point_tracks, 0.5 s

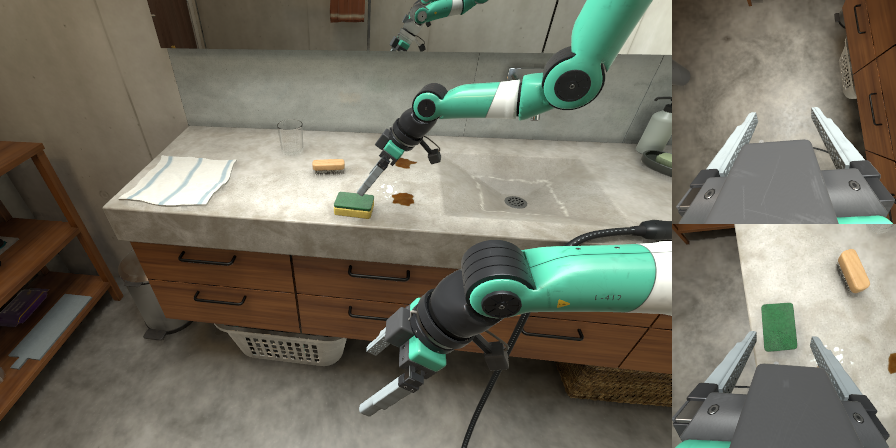R 79 -104 924, -45 56 70, 39 -58 71, 80. L 51 212 533, -45 65 62, 17 -61 77, 80. Base. Camera 1482, -2 -79 -62
0: (395.3, 145.2, 0.841)
1: (360.7, 190.6, 0.889)
2: (374.3, 170.0, 0.960)
10: (422.4, 334.7, 0.460)
11: (374.8, 343.9, 0.572)
12: (367.8, 410.0, 0.495)
base: (0.000, 0.000, 0.000)

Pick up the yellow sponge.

0: (395.2, 145.2, 0.841)
1: (360.6, 190.6, 0.889)
2: (374.2, 170.1, 0.960)
10: (422.2, 334.6, 0.460)
11: (374.7, 344.0, 0.572)
12: (367.7, 410.1, 0.495)
base: (-0.031, -0.046, 0.109)
